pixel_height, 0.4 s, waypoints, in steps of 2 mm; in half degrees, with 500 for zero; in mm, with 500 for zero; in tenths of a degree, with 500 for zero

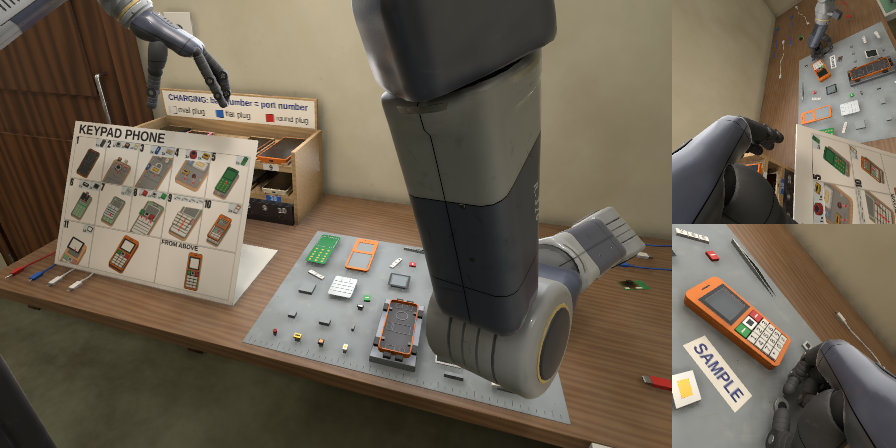R 337 474 545, 0 100 0, -5 0 100, 6, tips 17 32 106, 18 62 108, 6 43 74, -10 40 66, -21 39 59. L -253 142 674, 0 100 0, -99 0 -14, 96, tips 15 12 123, 21 -106 124, 4 -106 125, -13 -107 122, -28 -104 102. Base. Camera 1294, 0 49 87, 100 -1 0

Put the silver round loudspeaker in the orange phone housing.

R515302409500500500494t501503501i501492500m500500500r499500499l500499501 L187100576500499501500 B500500500
